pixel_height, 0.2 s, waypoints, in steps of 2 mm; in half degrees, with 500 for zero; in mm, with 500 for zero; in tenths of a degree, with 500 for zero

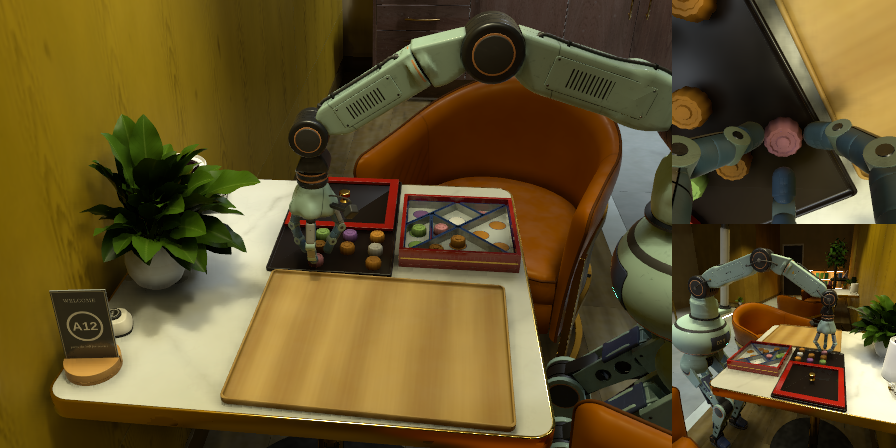R -57 749 1185, 0 100 0, -92 0 -39, 33, tips 0 -25 147, 21 12 147, -21 12 146. Base. Camera 1538, -1 50 86, 100 2 0

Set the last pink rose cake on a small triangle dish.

R314253388500500500504t500498500i502501499m498501500 B501500500
